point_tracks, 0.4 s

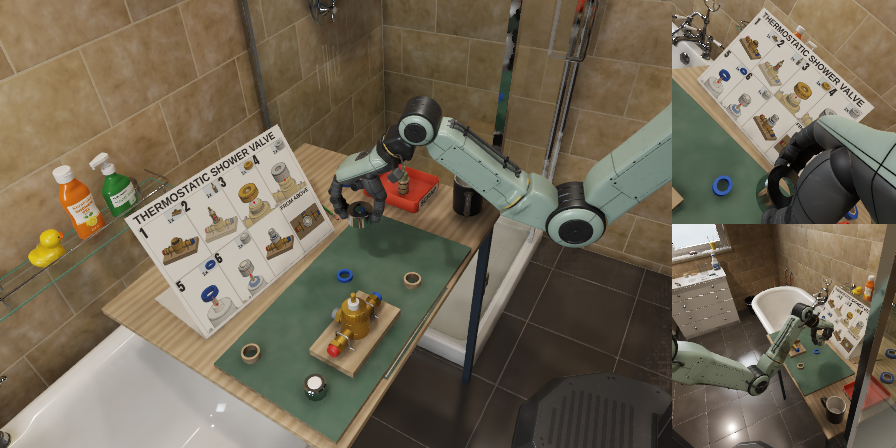R 50 -26 1108, 8 76 65, -90 -22 37, 49, tips 20 20 148, 31 87 150, 9 89 150, -14 52 67. Camera 1691, -9 -75 -65
0: (355.0, 164.5, 1.030)
1: (373.2, 214.2, 1.095)
2: (343.7, 207.5, 1.121)
3: (0.020, 0.020, 0.148)
4: (0.031, 0.087, 0.150)
5: (0.009, 0.089, 0.150)
6: (-0.014, 0.052, 0.067)

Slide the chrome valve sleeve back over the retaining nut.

0: (351.6, 180.6, 0.975)
1: (367.8, 231.0, 1.043)
2: (343.5, 225.3, 1.063)
3: (0.022, 0.044, 0.144)
4: (0.030, 0.076, 0.148)
5: (0.008, 0.077, 0.146)
